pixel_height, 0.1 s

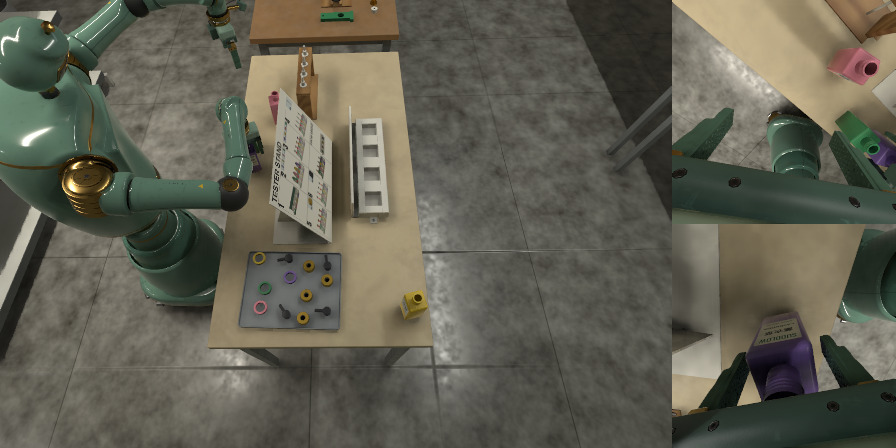R -336 998 785, 0 100 0, -92 0 -38, 80. L -386 825 1081, 0 100 0, 47 0 -88, 110. Base. Camera 1071, -3 89 45, 100 3 0

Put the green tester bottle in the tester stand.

R248153074500500500493 L231053246 B500500500
